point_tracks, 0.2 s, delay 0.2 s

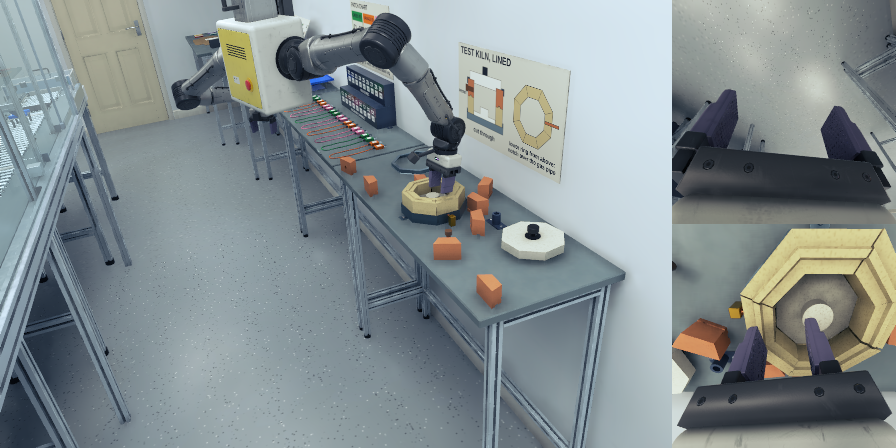R 308 -114 1568, -3 90 44, -49 -39 78, 44. L -328 -433 2447, 11 87 48, 88 14 -46, 94. Base. Camera 1636, -12 -87 -48
0: (444.6, 145.2, 1.516)
1: (446.9, 188.2, 1.543)
2: (432.8, 180.8, 1.593)
10: (258.7, 103.2, 2.390)
11: (273.7, 129.5, 2.421)
12: (253.4, 128.1, 2.473)
base: (0.000, 0.000, 0.000)

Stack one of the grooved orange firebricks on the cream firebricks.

0: (437.3, 139.3, 1.552)
1: (444.3, 180.5, 1.585)
2: (424.9, 174.9, 1.628)
